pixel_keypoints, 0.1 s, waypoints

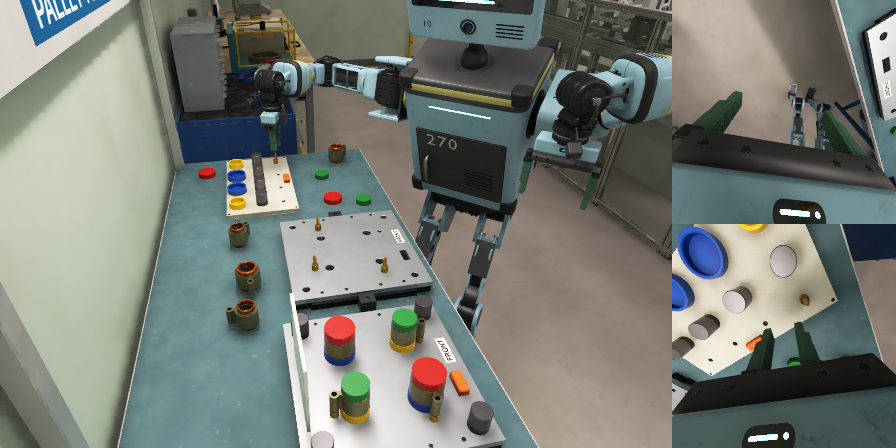R -202 -265 1504, 1 84 55, 17 -54 82, 30. L 448 -61 931, 0 84 55, -83 -30 46, 110. Base. Camera 1589, 0 -84 -55

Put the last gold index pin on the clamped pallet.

R434330524435385523439377523 L730374500 B500500499
